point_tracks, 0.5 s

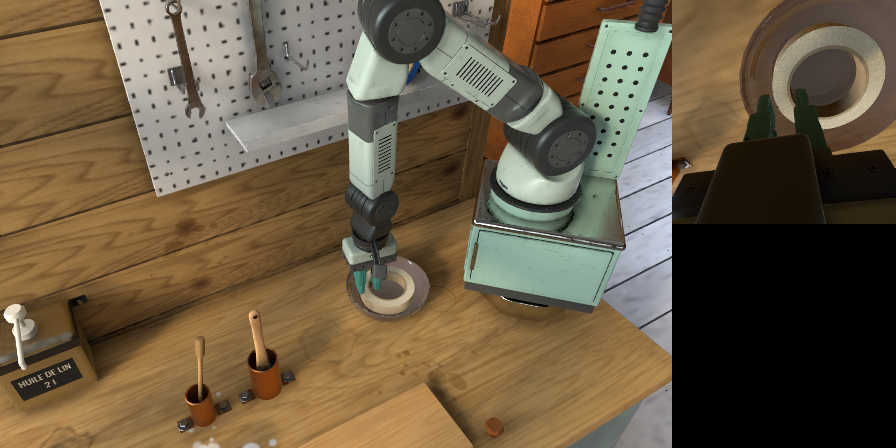R 65 120 1124, 1 73 69, 95 -23 23, 23. Camera 890, -2 -76 -65
0: (368.9, 240.5, 1.042)
1: (357.2, 285.0, 1.119)
2: (376.7, 279.7, 1.129)

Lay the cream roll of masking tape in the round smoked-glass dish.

0: (371.5, 227.3, 0.953)
1: (341.1, 281.3, 1.022)
2: (396.5, 266.5, 1.048)
